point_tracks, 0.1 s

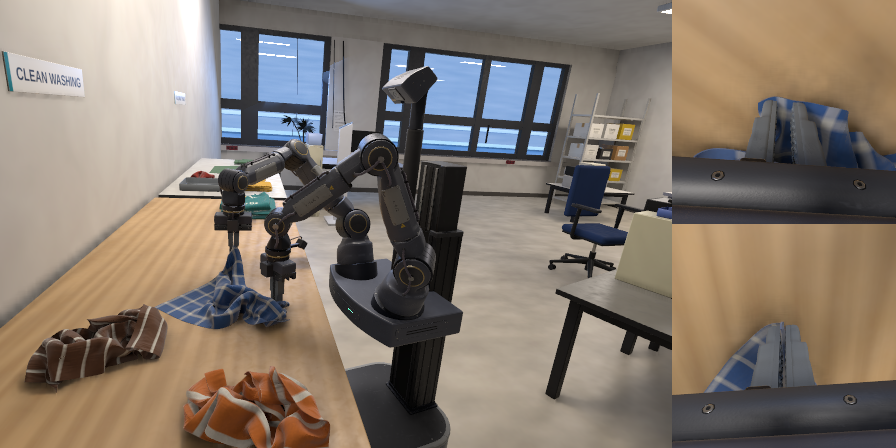R -325 84 1189, -7 96 28, 98 1 21, 3. L -167 207 1059, -7 96 28, 67 25 -70, 10. Base. Camera 1318, 7 -96 -28
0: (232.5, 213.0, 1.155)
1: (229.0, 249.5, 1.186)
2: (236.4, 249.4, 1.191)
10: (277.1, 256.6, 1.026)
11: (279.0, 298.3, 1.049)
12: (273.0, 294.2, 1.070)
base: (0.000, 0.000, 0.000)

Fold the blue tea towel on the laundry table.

0: (232.6, 213.0, 1.155)
1: (229.3, 249.4, 1.186)
2: (236.1, 249.4, 1.191)
10: (277.1, 256.0, 1.026)
11: (278.7, 297.5, 1.050)
12: (273.5, 293.9, 1.068)
